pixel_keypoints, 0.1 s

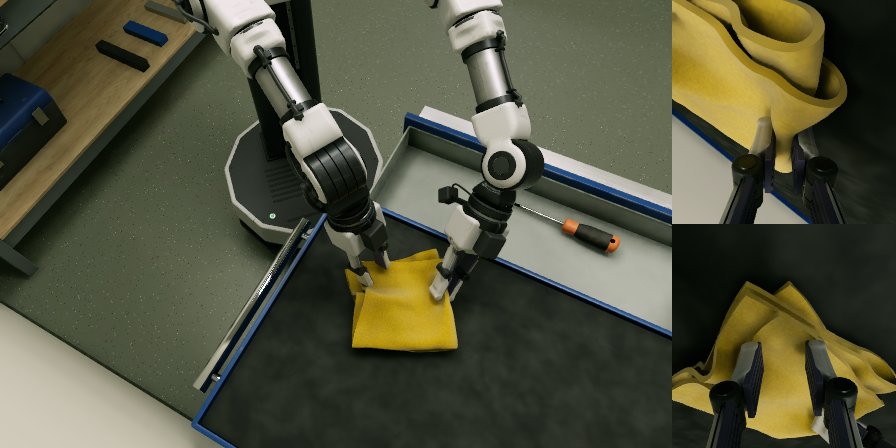R 59 70 829, 28 63 72, 67 -67 33, 30. L 169 102 812, -35 84 41, 89 16 44, 9. Camera 1766, -5 -48 -88

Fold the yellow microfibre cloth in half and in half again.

R516494508 L642499500613597499600594501
